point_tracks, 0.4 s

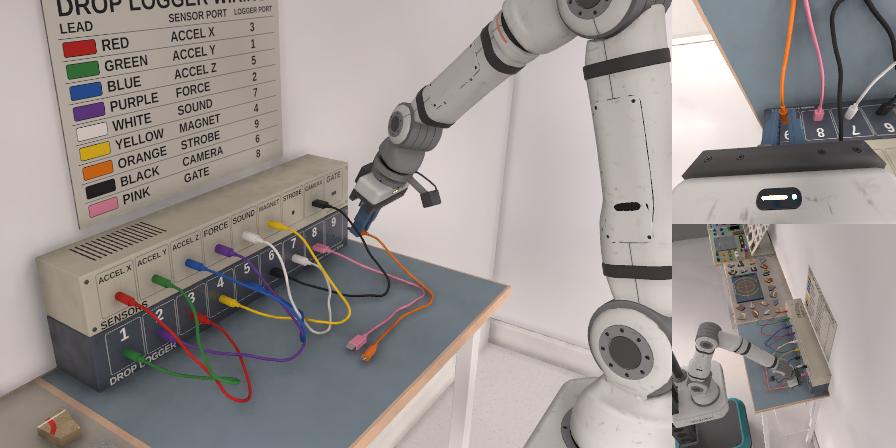R 43 5 1147, -37 71 60, -60 32 -74, 10. Camera 1340, 0 -92 -39
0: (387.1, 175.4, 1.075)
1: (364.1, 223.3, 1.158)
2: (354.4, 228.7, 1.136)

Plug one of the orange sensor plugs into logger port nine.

0: (380.0, 185.8, 1.092)
1: (354.9, 232.7, 1.171)
2: (348.6, 236.4, 1.156)
